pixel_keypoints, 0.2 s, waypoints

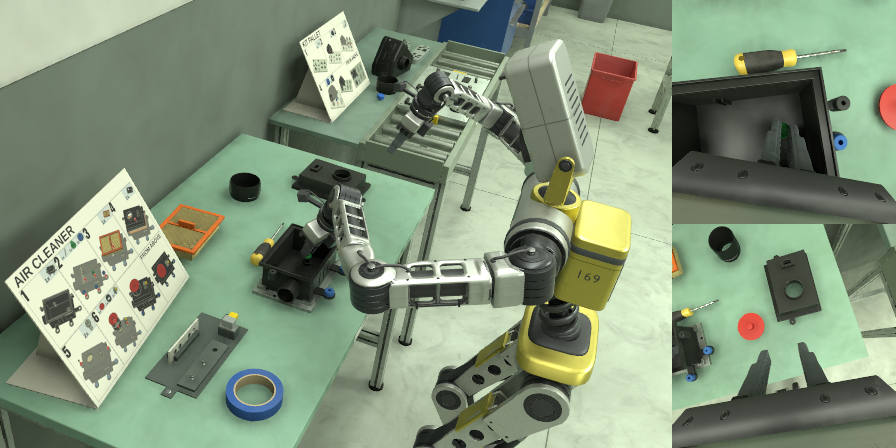R 158 -208 1862, -46 62 64, 44 -47 77, 39. L -67 63 1714, -42 56 72, 66 -35 66, 10. Base. Camera 1075, 11 -82 -56

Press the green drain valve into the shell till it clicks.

R582333500554388500562375500 L492502503475540501469545505 B500500500
